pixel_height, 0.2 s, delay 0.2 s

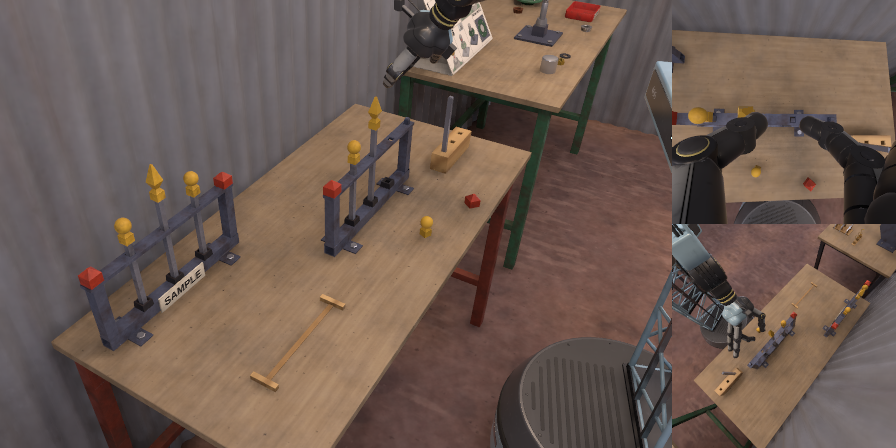R 143 588 1320, -43 84 34, 55 -6 83, 34, tips 0 -30 176, 30 125 157, 0 28 178, -30 124 157. Base. Camera 964, 0 61 79, 100 0 0

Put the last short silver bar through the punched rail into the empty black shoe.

R426062376507500510498t500502500i500500500m500498500r500501500 B500500500
